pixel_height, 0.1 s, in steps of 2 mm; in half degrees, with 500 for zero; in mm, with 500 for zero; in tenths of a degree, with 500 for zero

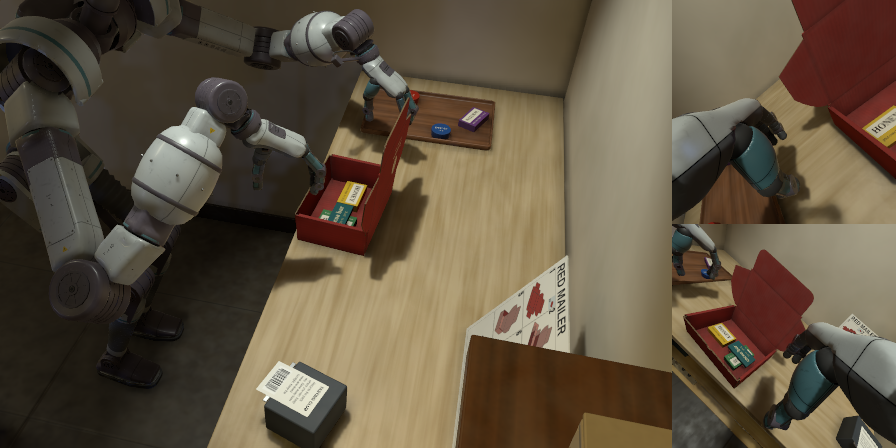R -90 949 1174, 1 100 0, 100 -1 3, 101, tips 22 -2 154, 30 118 155, 6 119 155. L 155 1051 1576, 0 100 0, -91 0 42, 71, tips 21 -12 154, 30 -104 155, 5 -104 155. Base. Camera 1979, 1 67 74, 100 -2 0

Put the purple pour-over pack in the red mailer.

R285182515500500500501t500500500i500500500m500500500 L405112462500504500501t500500500i500500500m500500500 B500500500
